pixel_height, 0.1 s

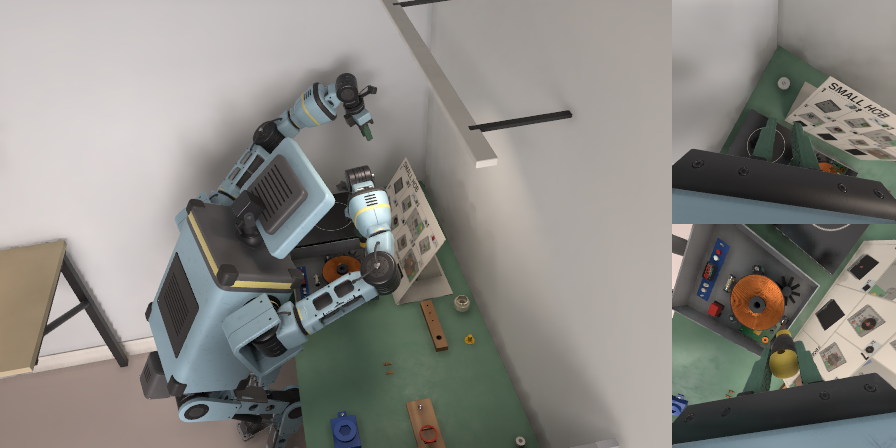R -11 1237 1282, 1 100 1, 56 -2 83, 31. L 21 1101 1605, 27 96 12, 44 -1 -90, 22. Base. Camera 1454, -5 68 73, 100 8 0

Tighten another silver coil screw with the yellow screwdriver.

R362229216499558501491 L366134353 B500500500
